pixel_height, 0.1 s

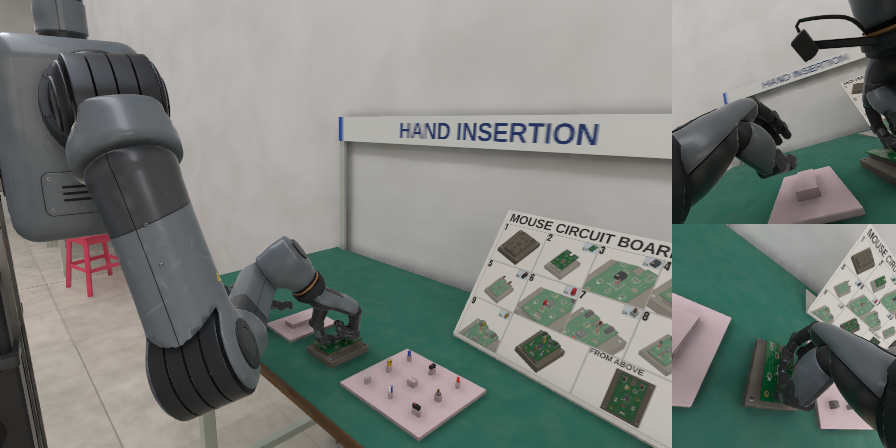R 4 434 783, 3 100 1, 93 -3 35, 3, tips 17 31 108, 25 56 109, 6 44 71, -13 41 63. L -104 383 903, 83 49 27, -32 82 -48, 26, tips 17 -26 124, 25 -68 125, 6 -68 124, -13 -41 66. Base. Camera 460, 0 24 97, 100 0 0

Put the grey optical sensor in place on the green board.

R337341026500500500499t500501500i500499499m500500500r500500500 L289294076500500500499t500500500i500500500m500500500r500500500 B500500500
